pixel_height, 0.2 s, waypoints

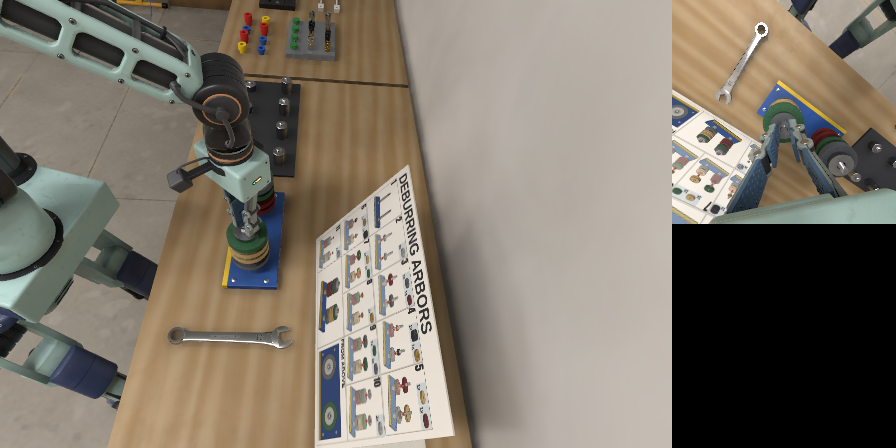R -114 588 391, 0 100 0, -79 0 62, 18. Base. Camera 758, 7 83 56, 100 -9 0

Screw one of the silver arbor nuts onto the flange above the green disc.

R245220170500531500491
